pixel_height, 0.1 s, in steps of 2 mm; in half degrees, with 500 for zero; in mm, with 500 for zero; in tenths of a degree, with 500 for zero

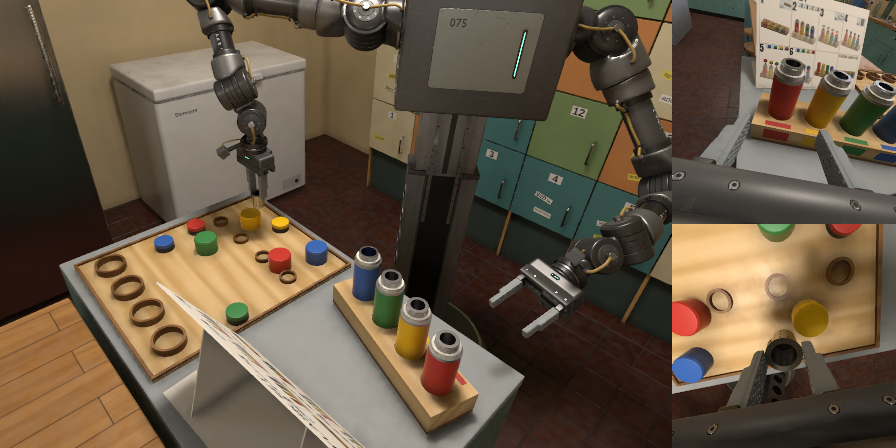R -193 643 1076, 0 100 0, -68 0 73, 40. L 352 619 606, -82 37 -43, -46 0 89, 74. Base. Camera 1550, 2 57 82, 100 -3 0

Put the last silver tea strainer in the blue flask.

R254194463500500500490 L511314465 B500500500
